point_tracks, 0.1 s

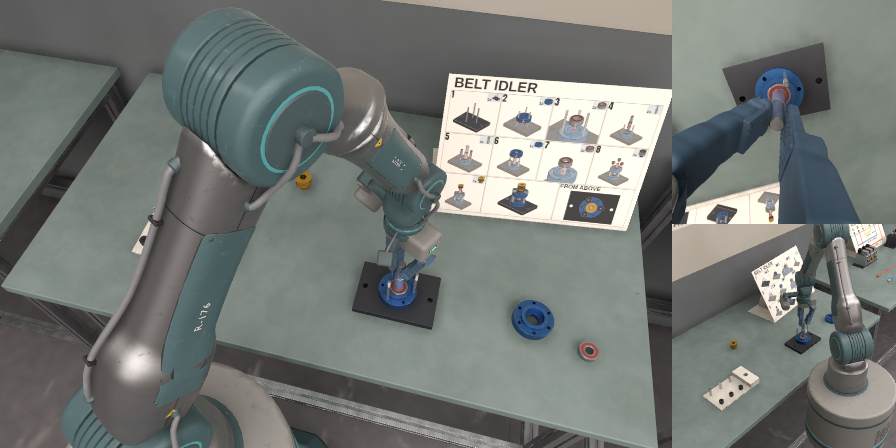R 115 73 929, 3 55 84, -70 -58 41, 14. Base. Camera 938, -3 -56 -83
0: (403.1, 227.6, 0.829)
1: (404.7, 268.6, 0.923)
2: (390.9, 257.3, 0.936)
base: (0.000, 0.000, 0.000)

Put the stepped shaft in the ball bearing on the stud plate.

0: (402.9, 227.7, 0.829)
1: (406.9, 270.8, 0.920)
2: (388.2, 255.5, 0.939)
